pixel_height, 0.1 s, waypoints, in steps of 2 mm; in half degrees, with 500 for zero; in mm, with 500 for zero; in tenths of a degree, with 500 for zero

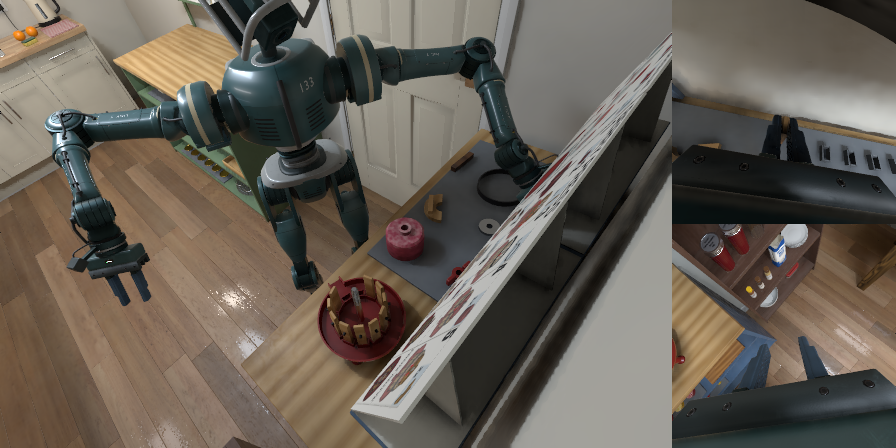R -576 641 376, 7 87 -49, -99 0 -14, 40. L 459 753 569, 56 61 -55, -70 0 -71, 9. Base. Camera 1701, -13 76 63, 99 16 0

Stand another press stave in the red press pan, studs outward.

R134296530499500500501 L549212485500500500491 B500500500
